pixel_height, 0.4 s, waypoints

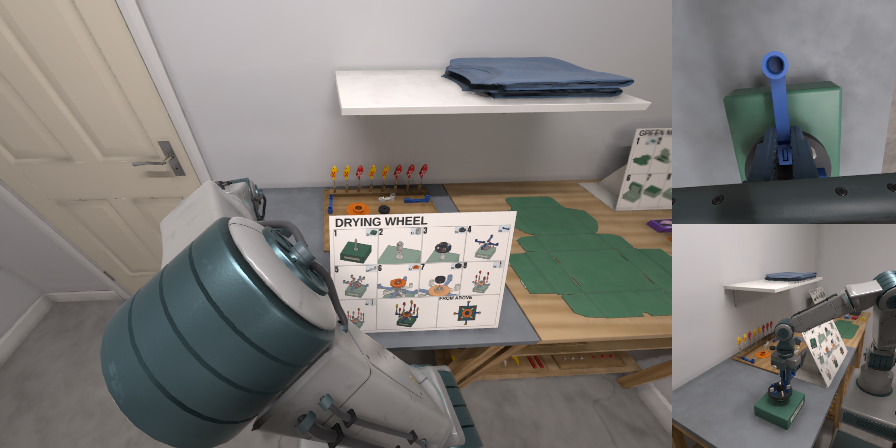R -189 505 365, 0 100 0, 4 0 -100, 12. Base. Camera 615, 0 69 72, 100 0 0

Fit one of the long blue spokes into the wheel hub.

R261267110500500500515 B500500500
